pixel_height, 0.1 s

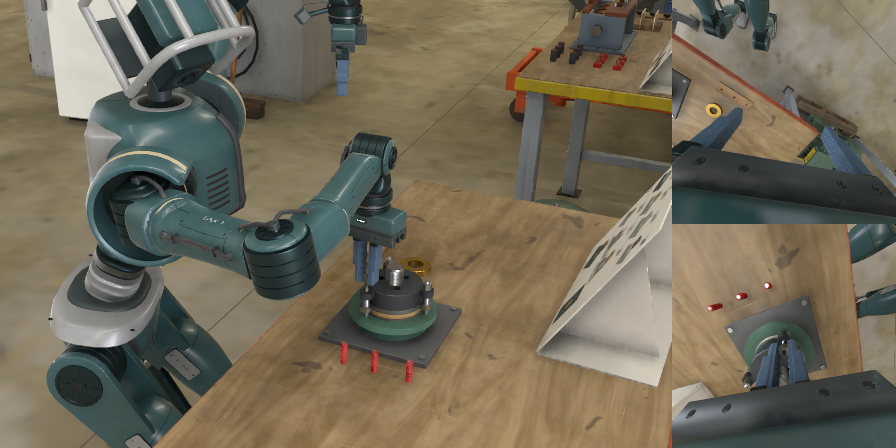R 63 702 1256, 0 100 0, -85 0 53, 12. L 24 528 1747, 0 100 0, 4 0 100, 110. Base. Camera 822, 1 44 90, 100 -2 0

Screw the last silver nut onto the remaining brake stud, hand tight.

R366275117500500500488 L342080295
